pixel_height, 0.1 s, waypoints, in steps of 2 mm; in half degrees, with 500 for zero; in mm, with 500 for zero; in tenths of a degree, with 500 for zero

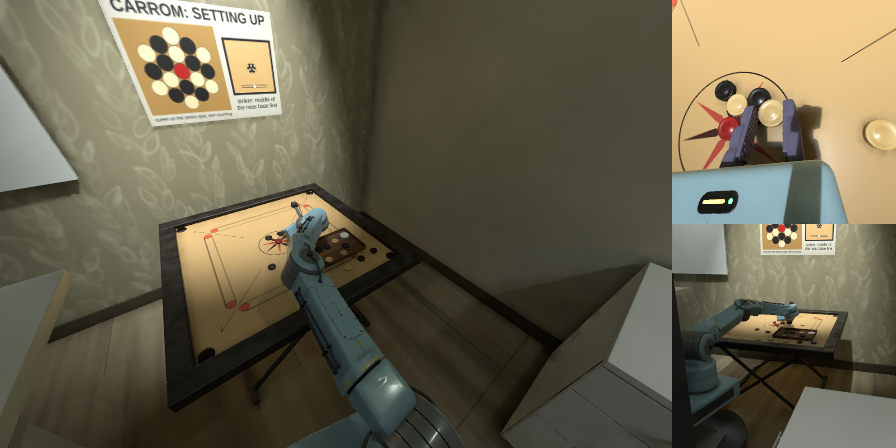R -212 594 844, -72 51 47, 55 0 84, 30. Base. Camera 1127, 0 56 83, 100 0 0

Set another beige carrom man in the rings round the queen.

R289228263500501500495 B500500500
